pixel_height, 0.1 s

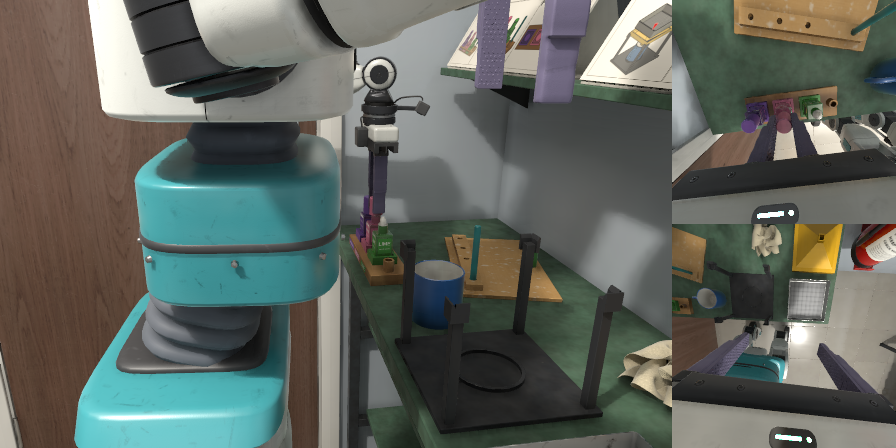R 150 27 458, 0 100 0, 6 0 -100, 128. L 85 309 1051, 0 100 0, 16 0 -99, 26. Base. Camera 427, 0 32 95, 100 -1 0

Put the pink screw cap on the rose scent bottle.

L376206114500500500492
